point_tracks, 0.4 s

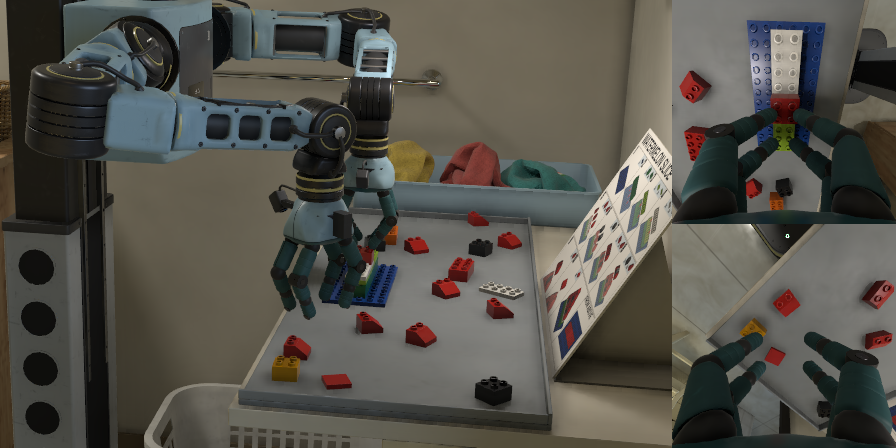R -23 95 1420, -2 96 26, 74 -16 65, 42, tips 18 -30 131, 19 29 131, -19 30 131, -19 -29 131. L 46 21 1769, -3 96 26, -99 -7 13, 16, tips 18 17 130, 19 -15 130, -19 -14 130, -19 14 130. Base. Camera 559, 3 -97 -26
0: (318.4, 206.3, 1.389)
1: (297.9, 303.0, 1.400)
2: (334.6, 293.0, 1.441)
3: (0.018, -0.030, 0.131)
4: (0.019, 0.029, 0.131)
5: (-0.019, 0.030, 0.131)
6: (-0.019, -0.029, 0.131)
10: (367.2, 162.1, 1.737)
11: (353.0, 235.7, 1.771)
12: (375.4, 237.2, 1.766)
13: (0.018, 0.017, 0.130)
14: (0.019, -0.015, 0.130)
15: (-0.019, -0.014, 0.130)
16: (-0.019, 0.014, 0.130)
base: (0.000, 0.000, 0.000)

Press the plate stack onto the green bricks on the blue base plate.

0: (318.3, 206.4, 1.389)
1: (297.7, 303.1, 1.400)
2: (334.6, 293.1, 1.441)
4: (0.019, 0.030, 0.131)
5: (-0.019, 0.029, 0.131)
10: (367.3, 155.3, 1.735)
11: (349.7, 228.9, 1.769)
12: (378.9, 230.9, 1.763)
13: (0.018, 0.021, 0.131)
14: (0.019, -0.021, 0.131)
15: (-0.019, -0.021, 0.131)
16: (-0.019, 0.021, 0.131)
